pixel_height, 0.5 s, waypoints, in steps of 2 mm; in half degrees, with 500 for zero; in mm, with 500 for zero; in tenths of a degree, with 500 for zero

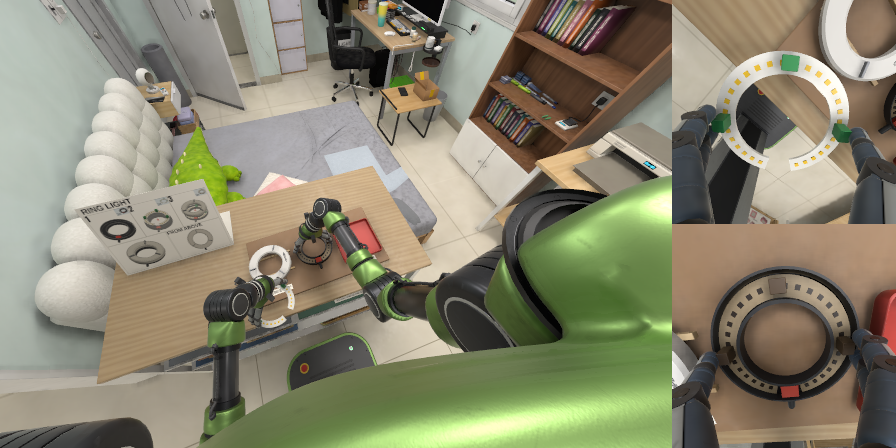R -95 864 435, 0 100 0, 94 0 35, 126, tips 0 -77 144, 12 76 145, -12 76 145. L -211 766 181, 0 100 0, 49 0 87, 126, tips 0 77 144, 12 -76 145, -12 -76 145. Base. Camera 1705, 0 85 53, 100 0 0

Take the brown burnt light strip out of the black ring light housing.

R314240436500503500493t500512505i500488504m500489504 L272297468500503500495t500492503i500505502m500508503 B500500500
